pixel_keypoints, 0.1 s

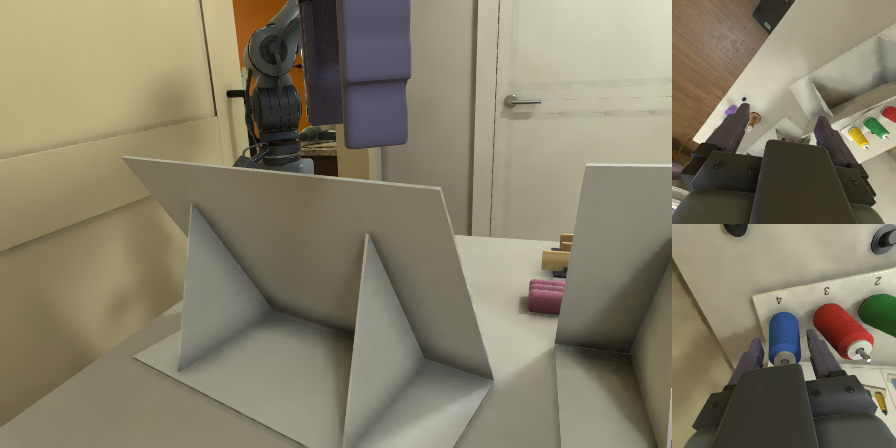R -81 13 824, 6 95 31, 93 6 -36, 63. L 7 -63 269, 6 95 31, -21 -29 93, 94. Base. Camera 355, -6 -95 -31

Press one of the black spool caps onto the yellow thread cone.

R445405499431506499474510499 L498073500 B500500500
